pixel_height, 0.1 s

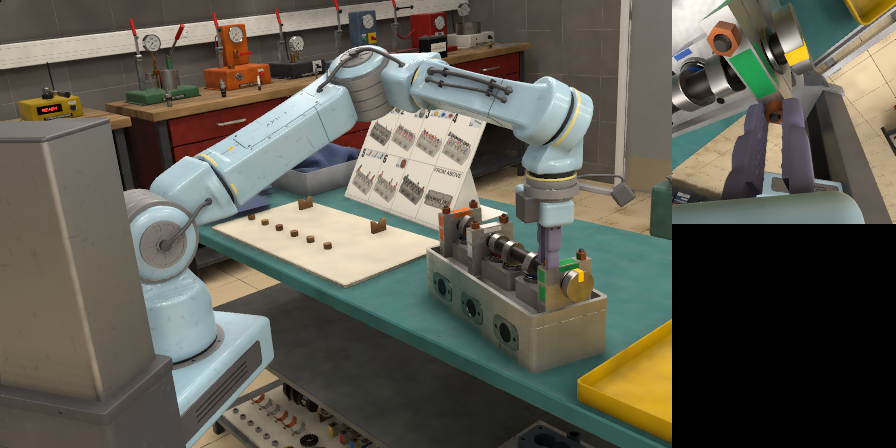R 258 369 884, 0 100 0, 13 0 -99, 12. Base. Camera 535, -3 32 95, 100 9 0

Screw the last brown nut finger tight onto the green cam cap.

R548256166500527500488 B500500500
